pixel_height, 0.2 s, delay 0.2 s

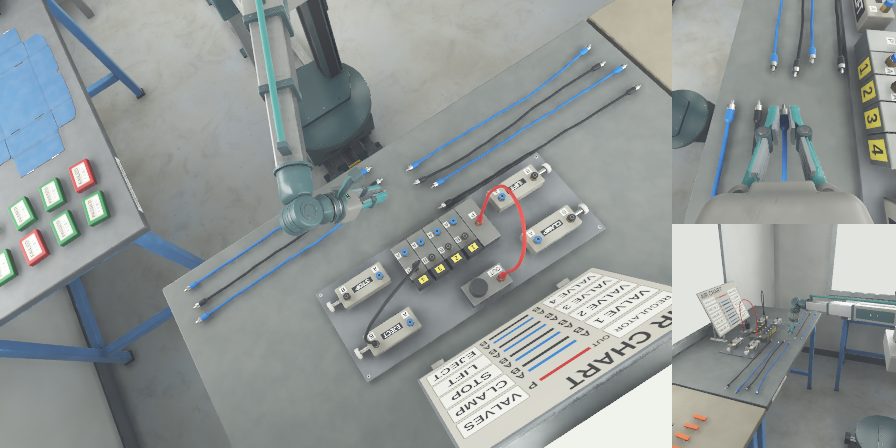R -95 1020 415, 63 65 42, 60 -6 -80, 12. Base. Camera 1066, -18 93 32, 98 19 0

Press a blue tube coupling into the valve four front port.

R379198068467479512488 B500500500
